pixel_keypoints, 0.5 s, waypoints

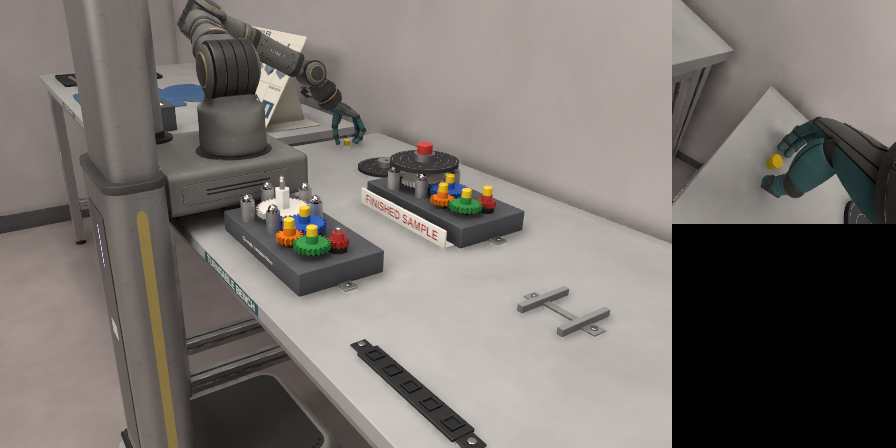R 30 -231 1651, 0 92 39, 93 -14 34, 37, tips 13 14 104, 18 64 105, 3 64 105. Base. Camera 457, 0 -92 -40

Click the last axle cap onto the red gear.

R509308500501375501517372499t500505500i500495500m500495500
